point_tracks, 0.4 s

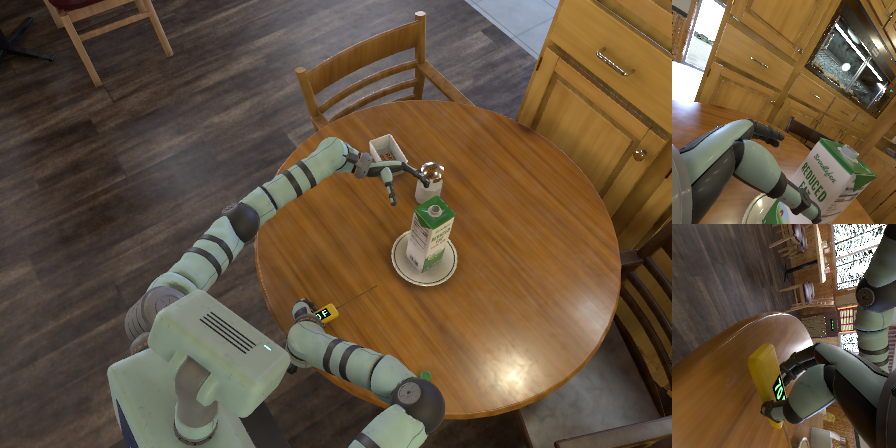R -47 220 1352, 43 22 88, -54 -71 44, 31, tips 13 15 105, 20 58 105, 5 58 106. L 176 -76 1365, 55 81 -21, -83 49 -29, 81, tips 13 10 103, 18 -89 104, 4 -89 106. Camera 1320, -1 -52 -85
0: (289.7, 312.1, 1.247)
1: (320.9, 324.6, 1.340)
2: (309.6, 307.8, 1.363)
3: (0.013, 0.015, 0.105)
4: (0.020, 0.058, 0.105)
5: (0.005, 0.058, 0.106)
10: (380.2, 151.8, 1.390)
11: (391.9, 201.1, 1.350)
12: (425.1, 181.4, 1.379)
13: (0.013, 0.010, 0.103)
14: (0.018, -0.089, 0.104)
15: (0.004, -0.089, 0.106)

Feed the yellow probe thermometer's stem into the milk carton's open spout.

0: (285.6, 311.2, 1.230)
1: (315.8, 321.7, 1.327)
2: (307.8, 309.6, 1.343)
3: (0.014, 0.035, 0.100)
4: (0.019, 0.049, 0.103)
5: (0.005, 0.048, 0.102)
10: (380.3, 151.9, 1.390)
11: (392.0, 201.2, 1.350)
12: (425.2, 181.4, 1.379)
13: (0.013, 0.010, 0.104)
14: (0.018, -0.089, 0.105)
